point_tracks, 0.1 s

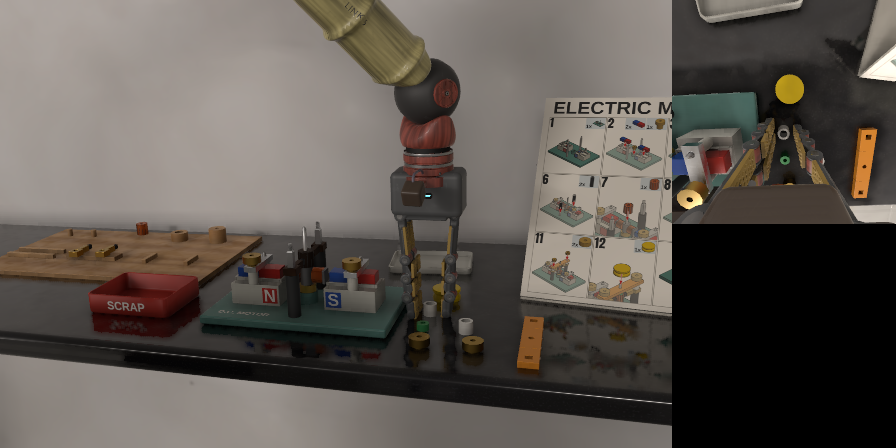R 127 102 980, 5 97 26, 95 3 -31, 30. Camera 376, -5 -97 -26
0: (428.1, 212.7, 0.949)
1: (411.3, 297.9, 0.987)
2: (447.9, 300.3, 0.972)

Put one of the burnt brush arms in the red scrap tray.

0: (428.4, 201.1, 0.945)
1: (411.5, 287.1, 0.983)
2: (448.3, 289.4, 0.968)
